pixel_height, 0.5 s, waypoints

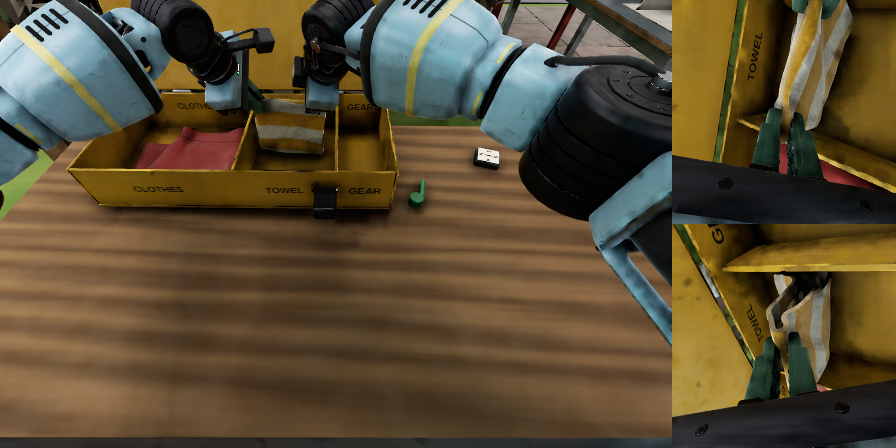R -46 305 531, -24 81 54, -1 55 -83, 9. L -149 304 533, 25 81 54, 0 55 -83, 8. Base. Head 0 52. Camera 442, 0 79 62, 100 0 0

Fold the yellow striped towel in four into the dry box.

R311129107481500500496 L257128107481500500496 B500500500
